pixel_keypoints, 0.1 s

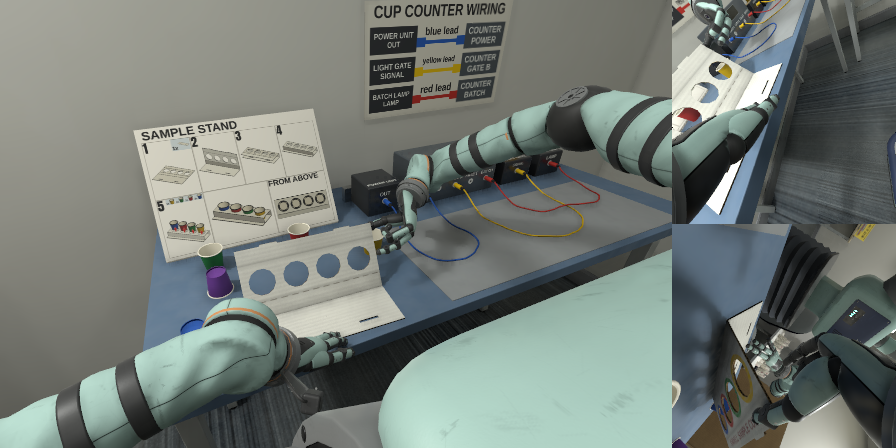R 71 29 623, -89 45 -9, 33 50 -80, 41, tips 13 3 105, 12 76 105, 5 37 62. L -26 239 474, 12 90 41, -41 42 -81, 26, tips 47 -87 62, 22 -120 81, 4 -131 83. Base. Camera 444, -4 -86 -51

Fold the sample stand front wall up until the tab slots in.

R591479501531510497542534504t500500500i500500500m500500500 L468652505475768506487733498t500500500i500500500m499503503
